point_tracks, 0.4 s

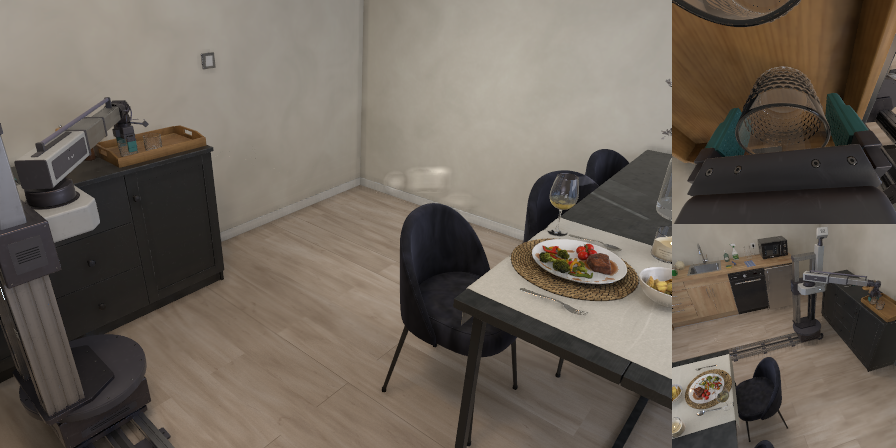R -980 -363 2378, 0 90 44, 72 30 -62, 94. Base. Camera 786, 0 -90 -44
0: (121.4, 120.6, 2.324)
1: (120.7, 143.3, 2.413)
2: (132.0, 148.4, 2.342)
base: (0.000, 0.000, 0.000)

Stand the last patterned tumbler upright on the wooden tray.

0: (119.6, 111.1, 2.304)
1: (118.9, 134.3, 2.393)
2: (130.3, 139.2, 2.322)
